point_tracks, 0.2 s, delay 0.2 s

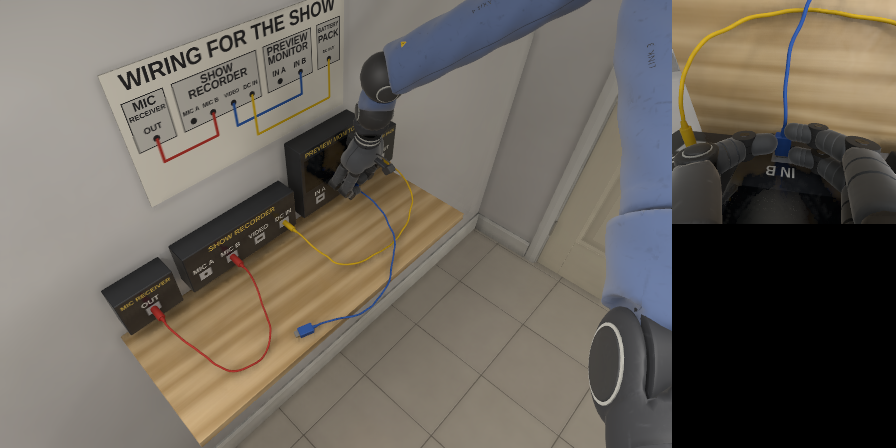R 48 -96 1145, -11 50 86, -72 55 -42, 10, tips 0 -19 159, 15 10 161, -15 16 161. Base. Camera 850, 0 -69 -72
0: (361.7, 155.0, 1.042)
1: (358.0, 182.0, 1.151)
2: (349.7, 188.2, 1.139)
3: (0.000, -0.019, 0.159)
4: (0.015, 0.010, 0.161)
5: (-0.015, 0.016, 0.161)
base: (0.000, 0.000, 0.000)

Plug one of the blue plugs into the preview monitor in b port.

0: (360.1, 154.1, 1.044)
1: (355.2, 182.1, 1.151)
2: (349.6, 186.2, 1.143)
3: (0.000, -0.011, 0.155)
4: (0.015, 0.003, 0.157)
5: (-0.015, 0.009, 0.158)
